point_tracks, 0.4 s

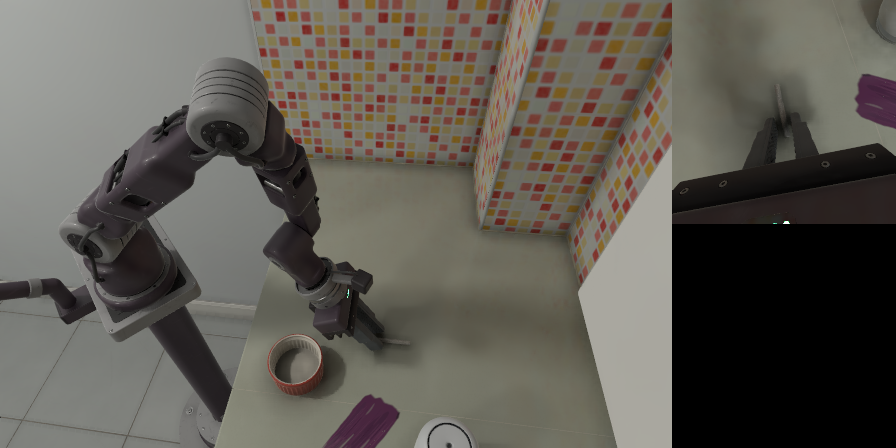R 67 194 770, 53 62 58, -15 74 -66, 21. Camera 721, -5 -67 -74
0: (337.1, 298.6, 0.701)
1: (374.7, 324.1, 0.784)
2: (372.6, 345.5, 0.757)

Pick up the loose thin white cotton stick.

0: (337.5, 297.7, 0.699)
1: (375.1, 324.1, 0.780)
2: (373.1, 344.0, 0.755)
